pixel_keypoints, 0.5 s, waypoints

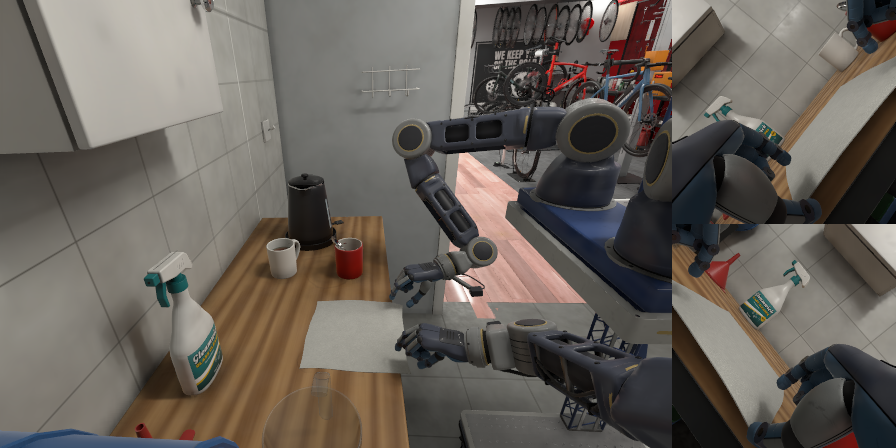R 159 183 794, -52 81 26, -83 -42 -35, 25, tips 13 13 105, 13 65 105, 5 37 62, -8 34 56. L 146 256 639, -50 69 53, 80 60 -3, 26, tips 13 -13 104, 13 -65 105, 5 -37 62, -8 -34 56. Camera 531, -5 -91 -42

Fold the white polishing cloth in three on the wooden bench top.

R593569516571630517555620514t500500500i500500500m500500500r500500500 L612664522579719520563701520t500501500i500500500m499500500r499500500
